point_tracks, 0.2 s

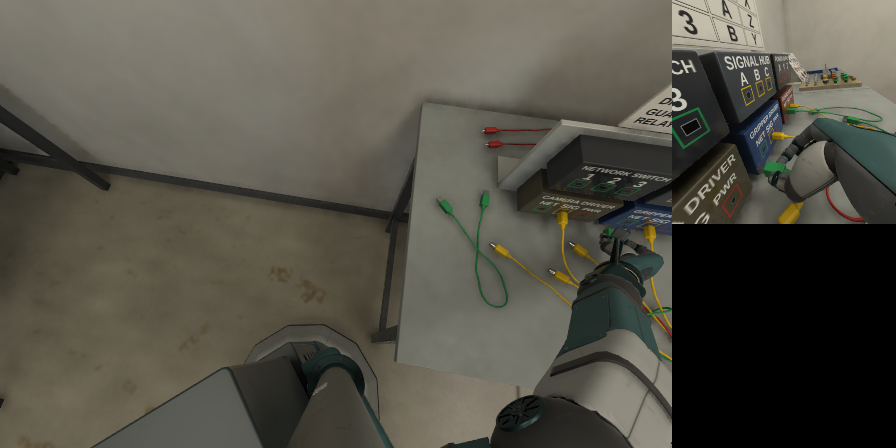R 565 32 643, 18 -46 87, 97 21 -8, 2, tips 16 35 122, 17 59 123, 7 45 63. Base. Head 149 69. Camera 674, 0 -36 -93
0: (652.1, 273.5, 0.539)
1: (605.3, 237.3, 0.644)
2: (616.5, 239.7, 0.642)
3: (0.016, 0.035, 0.122)
4: (0.017, 0.059, 0.123)
5: (0.007, 0.045, 0.063)
base: (0.000, 0.000, 0.000)
head: (2.602, 1.200)

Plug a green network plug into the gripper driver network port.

0: (661.2, 276.8, 0.540)
1: (614.6, 240.4, 0.646)
2: (624.9, 242.7, 0.644)
3: (0.021, 0.066, 0.107)
4: (0.022, 0.029, 0.107)
